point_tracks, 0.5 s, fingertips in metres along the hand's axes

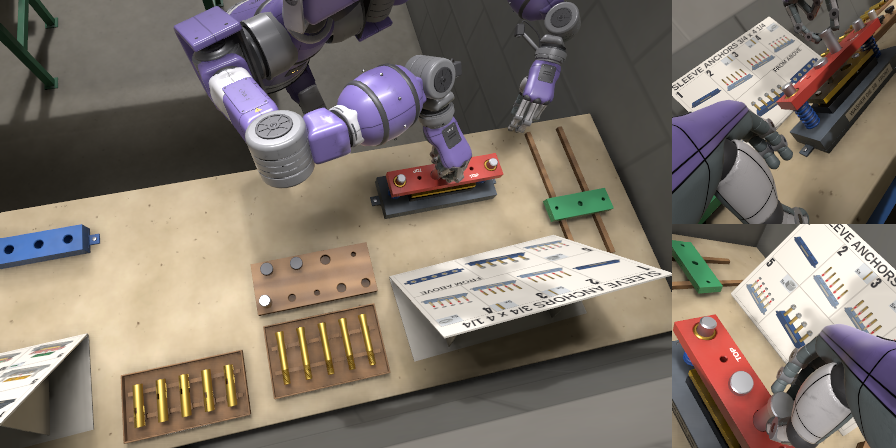R 228 -126 863, -5 31 95, 63 75 -21, 22, tips 14 29 124, 24 65 125, 6 66 125, -10 43 56. L 442 -259 989, -13 60 79, 24 -75 61, 50, tips 15 -14 124, 24 -79 125, 6 -79 125, -10 -40 66. Base. Camera 920, 4 -31 -95
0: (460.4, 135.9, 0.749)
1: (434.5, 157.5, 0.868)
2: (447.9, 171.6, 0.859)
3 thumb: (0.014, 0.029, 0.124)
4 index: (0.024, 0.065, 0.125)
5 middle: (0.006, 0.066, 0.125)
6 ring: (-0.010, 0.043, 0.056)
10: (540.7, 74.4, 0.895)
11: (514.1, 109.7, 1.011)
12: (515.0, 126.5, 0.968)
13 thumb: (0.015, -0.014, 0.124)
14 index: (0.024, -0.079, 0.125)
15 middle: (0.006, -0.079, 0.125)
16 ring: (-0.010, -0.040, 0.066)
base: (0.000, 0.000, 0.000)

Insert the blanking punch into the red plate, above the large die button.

0: (457.4, 140.0, 0.764)
1: (434.7, 163.2, 0.881)
2: (443.2, 172.1, 0.875)
3 thumb: (0.016, 0.039, 0.122)
4 index: (0.023, 0.061, 0.124)
5 middle: (0.006, 0.060, 0.123)
10: (540.7, 74.4, 0.895)
11: (514.1, 109.6, 1.011)
12: (515.0, 126.5, 0.968)
13 thumb: (0.015, -0.015, 0.124)
16 ring: (-0.010, -0.040, 0.065)
